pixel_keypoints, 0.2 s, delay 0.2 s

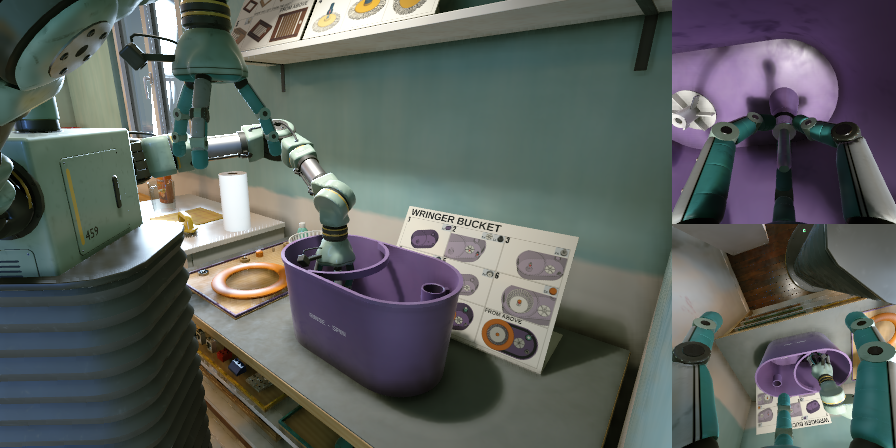R -162 -102 516, 1 96 30, -2 -30 96, 142, tips 0 -82 147, 71 41 147, -71 41 147. L 0 174 908, 1 96 30, -93 -10 36, 23, tips 0 20 146, 17 -9 146, -16 -9 146. Base. Camera 1332, -1 -96 -29

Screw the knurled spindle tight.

R374249500 L498536500489605491509605508t500503500i503498500m497498500 B500500500
